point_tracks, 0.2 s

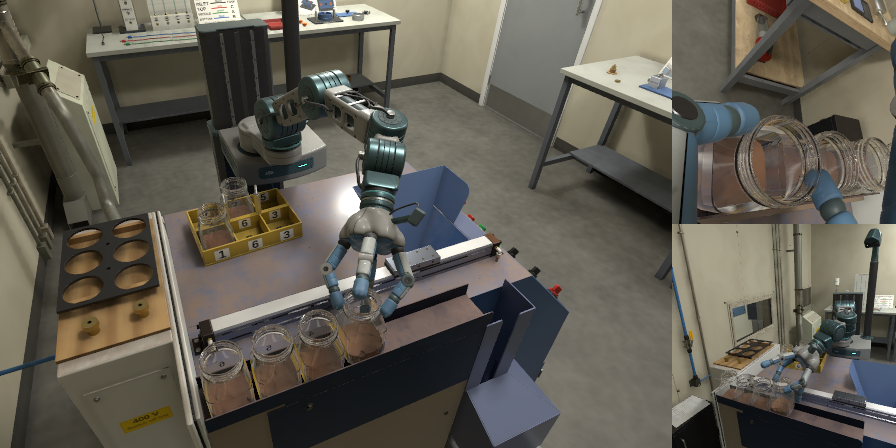R 43 128 703, -16 94 -31, -98 -12 14, 56, tips 0 -37 157, 103 0 153, 0 37 157, -109 0 150. Base. Camera 696, 1 -79 -62
0: (371.8, 232.3, 0.740)
1: (385.0, 305.8, 0.698)
2: (338.7, 298.8, 0.709)
3: (0.000, -0.037, 0.157)
4: (0.103, 0.000, 0.153)
5: (0.000, 0.037, 0.157)
6: (-0.109, 0.000, 0.150)
base: (0.000, 0.000, 0.000)

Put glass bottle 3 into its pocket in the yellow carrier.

0: (368.7, 210.7, 0.737)
1: (377.0, 282.8, 0.696)
2: (339.7, 277.3, 0.705)
3: (0.000, -0.030, 0.155)
4: (0.100, 0.000, 0.155)
5: (0.000, 0.026, 0.154)
